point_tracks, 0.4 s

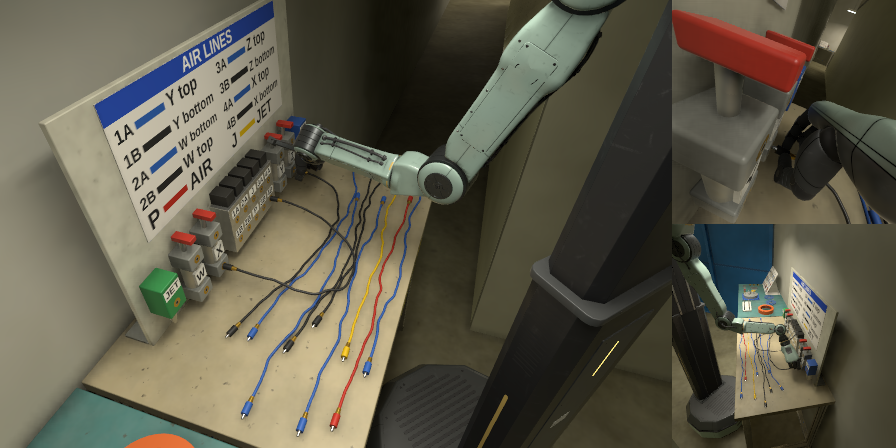R -102 -149 1278, -27 60 75, 30 -69 66, 0, tips 21 45 128, 25 71 131, 8 55 75, -14 52 67. Base. Camera 762, 0 -76 -66
0: (309.9, 143.1, 1.188)
1: (299.5, 175.1, 1.271)
2: (301.9, 171.0, 1.284)
3: (0.021, 0.045, 0.128)
4: (0.025, 0.071, 0.131)
5: (0.008, 0.055, 0.075)
6: (-0.014, 0.052, 0.067)
base: (0.000, 0.000, 0.000)

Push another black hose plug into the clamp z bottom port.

0: (308.0, 142.9, 1.190)
1: (297.7, 174.9, 1.273)
2: (300.1, 170.7, 1.286)
3: (0.024, 0.059, 0.121)
4: (0.027, 0.056, 0.122)
base: (0.000, 0.000, -0.001)
